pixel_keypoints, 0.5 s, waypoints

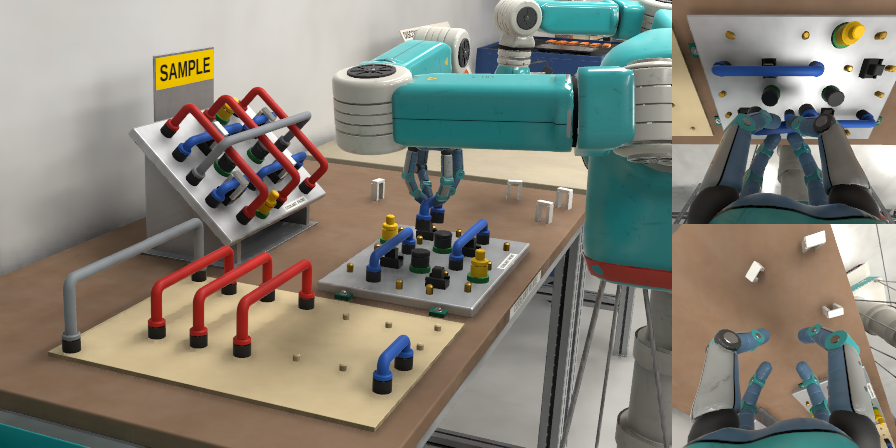R 321 -170 1844, -3 96 28, -19 27 -94, 45, tips 0 -29 123, 29 0 123, 0 30 123, -30 0 123. L 143 -41 1461, -3 96 27, -37 -26 89, 13, tips 0 12 122, 14 0 122, 0 -14 122, -14 0 123. Base. Camera 477, 3 -96 -27

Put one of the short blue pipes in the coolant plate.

R675267500670358499669368501t500501500i499500500m500500500r501500500 L595325593588432587594437596t500482489i473499481m499528480r530499478 B500500500
